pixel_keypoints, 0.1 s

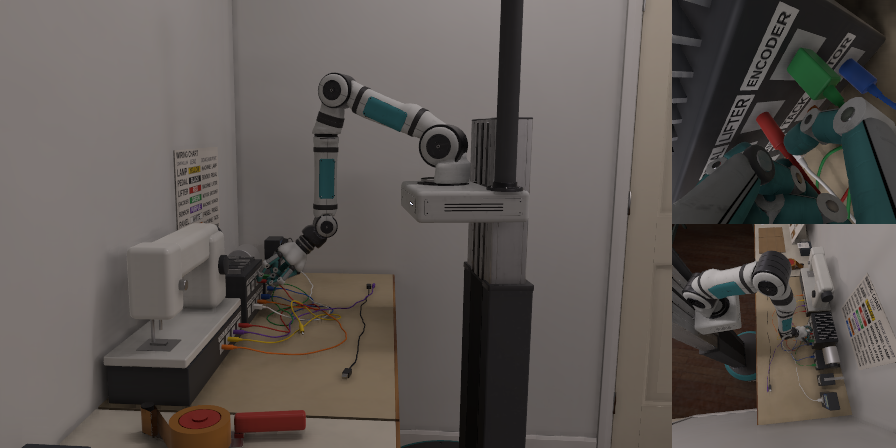R -214 178 1827, -72 69 -1, 64 66 -38, 26, tips 0 25 112, 13 -4 134, -16 -18 79, -8 11 133, -30 -10 148. Base. Camera 561, 0 -99 -15

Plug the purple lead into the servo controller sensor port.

R458544500425574501436594499t500503495i503498504m501500503r497503503l500501499
